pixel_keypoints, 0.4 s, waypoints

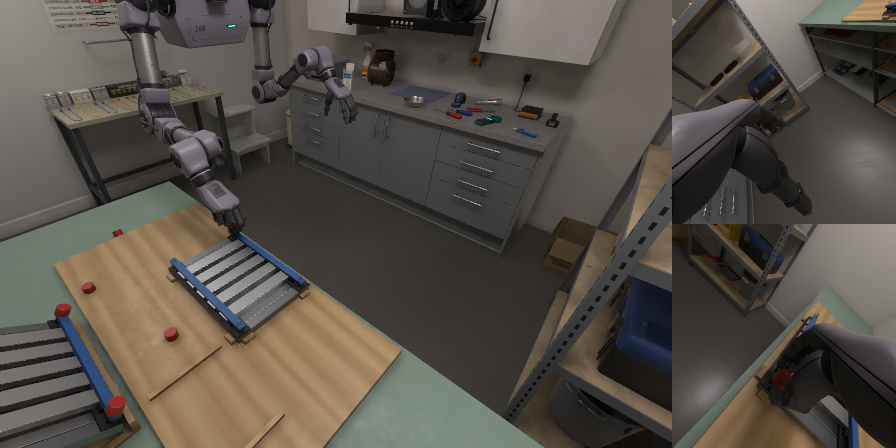R -300 3 935, -3 81 59, 85 33 -41, 31, tips 15 24 125, 23 70 125, 5 70 125, -11 40 66, -27 38 59. L 4 -423 1278, -2 80 59, -75 -41 52, 96, tips 15 12 123, 26 -105 124, 5 -106 125, -16 -106 122, -40 -102 103. Base. Camera 634, 2 -80 -60

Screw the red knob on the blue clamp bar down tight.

R388447497385504477406497518t500500500i500501500m500500500r500501500l500500500 L501291500489334500511344500t500500500 B500500500
